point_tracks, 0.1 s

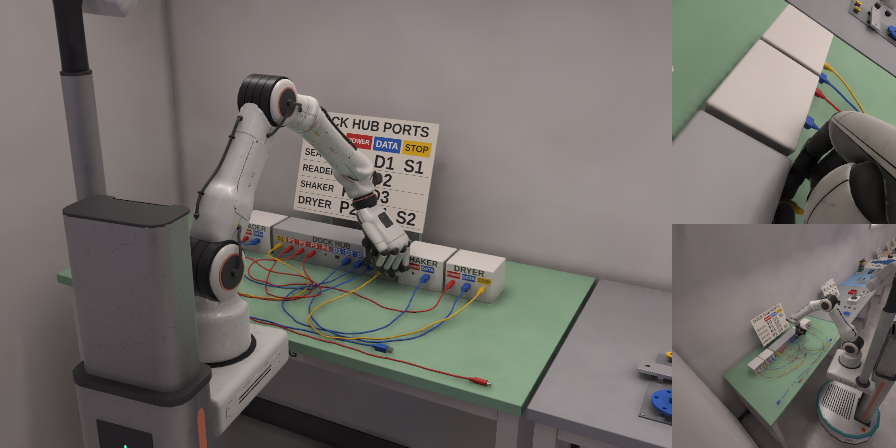R 119 130 1947, -17 85 50, 80 42 -44, 0, tips 23 54 154, 26 79 157, 9 64 89, -14 61 79, -31 59 72. Base. Camera 831, -1 -94 -35
0: (389.6, 233.9, 1.886)
1: (377.1, 270.7, 1.951)
2: (383.4, 274.1, 1.942)
3: (0.023, 0.054, 0.154)
4: (0.026, 0.079, 0.157)
5: (0.009, 0.064, 0.089)
6: (-0.014, 0.061, 0.079)
7: (-0.031, 0.059, 0.072)
base: (0.000, 0.000, 0.000)

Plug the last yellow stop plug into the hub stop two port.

0: (390.2, 232.6, 1.894)
1: (378.4, 269.3, 1.959)
2: (384.5, 272.7, 1.950)
3: (0.027, 0.077, 0.141)
4: (0.031, 0.057, 0.141)
5: (0.009, 0.064, 0.090)
7: (-0.030, 0.059, 0.073)
